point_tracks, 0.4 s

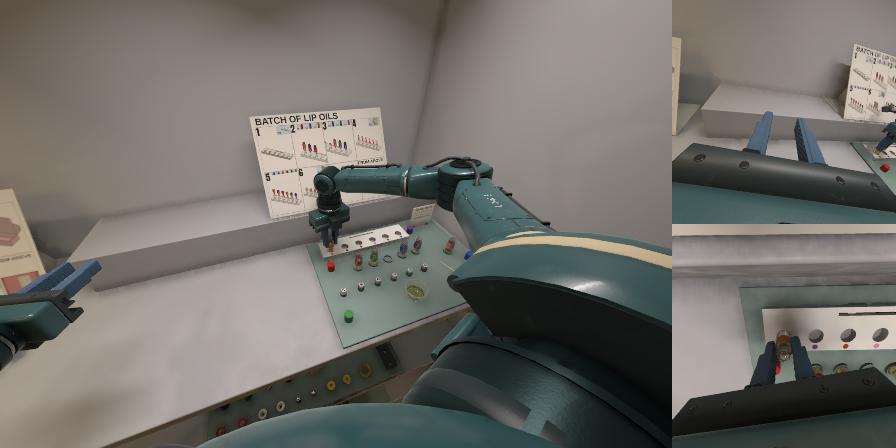R -18 54 699, 1 79 61, 85 -32 41, 21. L -435 77 377, -13 -49 86, 99 -8 10, 32. Base. Head -37 38. Camera 536, 0 -79 -61
0: (328.4, 208.4, 0.626)
1: (323.5, 242.7, 0.691)
2: (334.9, 238.1, 0.708)
10: (-9.1, 334.5, 0.274)
11: (93.2, 267.3, 0.380)
12: (59.2, 270.4, 0.375)
base: (0.000, 0.000, 0.000)
head: (-0.654, 0.659)

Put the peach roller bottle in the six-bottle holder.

0: (328.4, 212.2, 0.632)
1: (324.7, 245.4, 0.699)
2: (333.7, 241.6, 0.712)
10: (-9.1, 334.5, 0.274)
11: (93.2, 267.3, 0.380)
12: (59.2, 270.4, 0.374)
head: (-0.652, 0.659)
